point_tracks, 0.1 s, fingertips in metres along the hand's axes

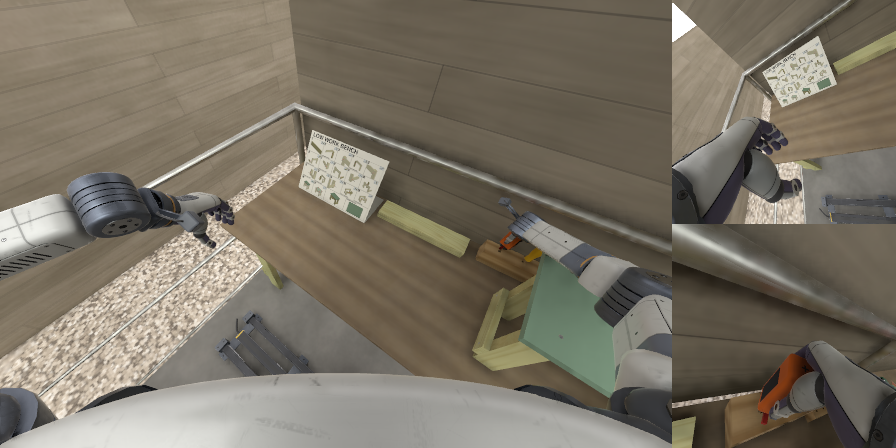R 657 44 822, 12 43 89, 93 -36 5, 37, tips 8 11 127, 20 63 127, -3 64 135, -10 41 57, -22 41 52. L -274 17 531, 0 61 79, -27 76 -59, 54, tips 15 -13 125, 21 -81 126, 4 -82 125, -13 -81 122, -27 -84 109. Base. Head 0 52. Camera 844, 0 -62 -79
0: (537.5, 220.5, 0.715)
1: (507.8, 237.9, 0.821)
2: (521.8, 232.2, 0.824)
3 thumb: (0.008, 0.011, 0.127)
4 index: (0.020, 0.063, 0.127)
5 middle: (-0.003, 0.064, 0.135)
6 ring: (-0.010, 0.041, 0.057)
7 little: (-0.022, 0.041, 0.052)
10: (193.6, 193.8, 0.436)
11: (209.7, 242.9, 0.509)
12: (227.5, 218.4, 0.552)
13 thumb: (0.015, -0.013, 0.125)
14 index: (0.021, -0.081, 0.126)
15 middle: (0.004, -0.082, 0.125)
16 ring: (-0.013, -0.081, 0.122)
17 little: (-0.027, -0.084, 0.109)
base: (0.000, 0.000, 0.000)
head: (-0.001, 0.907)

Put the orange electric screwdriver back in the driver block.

0: (537.5, 220.4, 0.714)
1: (507.7, 237.7, 0.820)
2: (521.5, 232.2, 0.824)
3 thumb: (0.008, 0.010, 0.127)
4 index: (0.020, 0.064, 0.127)
5 middle: (-0.004, 0.065, 0.135)
6 ring: (-0.011, 0.041, 0.058)
7 little: (-0.021, 0.041, 0.052)
10: (193.2, 193.9, 0.436)
11: (209.4, 243.0, 0.509)
12: (227.2, 218.5, 0.552)
13 thumb: (0.016, -0.012, 0.125)
14 index: (0.022, -0.081, 0.126)
head: (-0.003, 0.907)
